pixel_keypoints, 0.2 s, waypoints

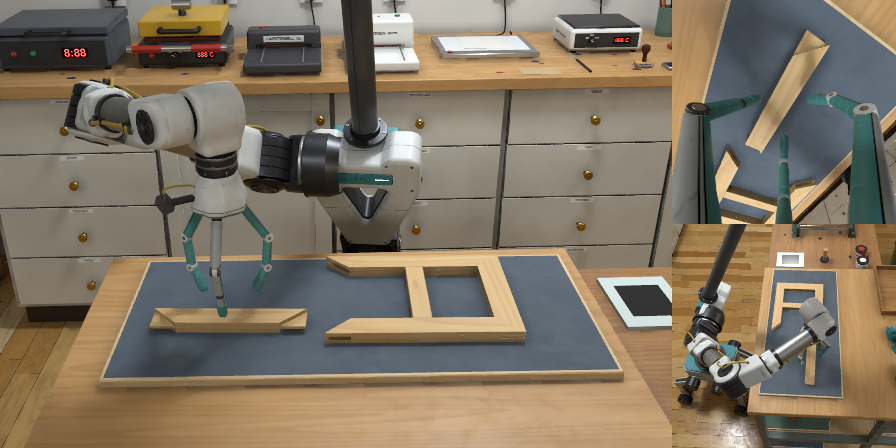R -167 106 1210, 1 90 45, 3 -45 89, 80, tips 0 -46 199, 40 23 199, -40 24 199. Camera 692, -1 -90 -44

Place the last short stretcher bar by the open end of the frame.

R386517508387648506398594509t500500500i500500500m499500500
